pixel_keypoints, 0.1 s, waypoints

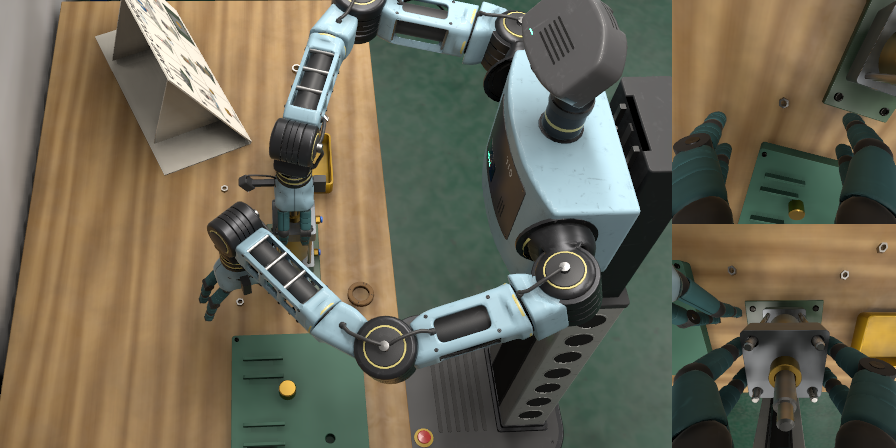R -75 -9 1553, -5 54 84, -6 -84 54, 69, tips 19 -42 131, 19 44 131, -19 43 131, -19 -42 131. L -167 127 1553, -4 54 84, 94 -27 22, 112, tips 18 66 131, 19 -65 131, -19 -66 131, -19 65 131. Base. Camera 1447, 5 -54 -84

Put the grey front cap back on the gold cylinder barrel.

R457433500458518503456465498t500508500i500487500m500487500r500512500 L402558505437595503374622505t500488500i500511500m500512500r500488500 B500500500
